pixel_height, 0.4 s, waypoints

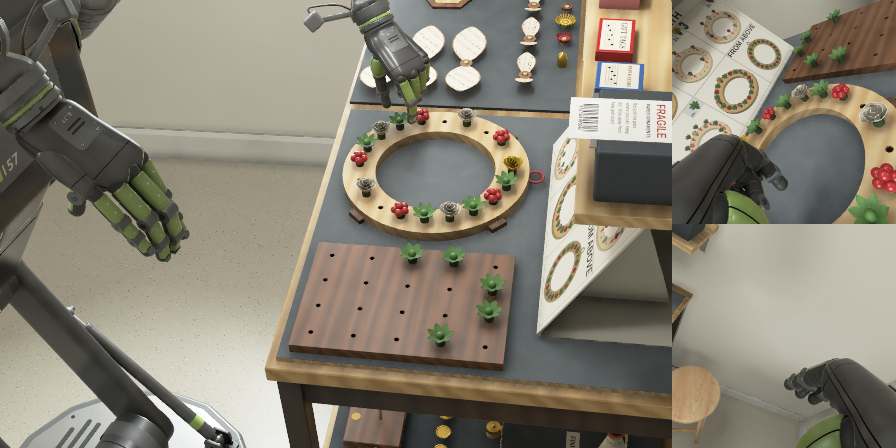R -273 717 803, 0 100 0, 90 0 -43, 96, tips 15 -12 123, 21 106 124, 4 106 125, -13 107 122, -28 104 102. L -2 1122 1481, 2 100 -5, -61 5 79, 31, tips 15 -15 125, 15 -79 126, 6 -43 74, -10 -40 66, -22 -39 60. Base. Camera 1217, -6 68 73, 100 9 0

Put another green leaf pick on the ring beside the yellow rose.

R126218499500500500500 L426161096500482500499t500499500i500501500m500500500r500500500l500500500 B500500500
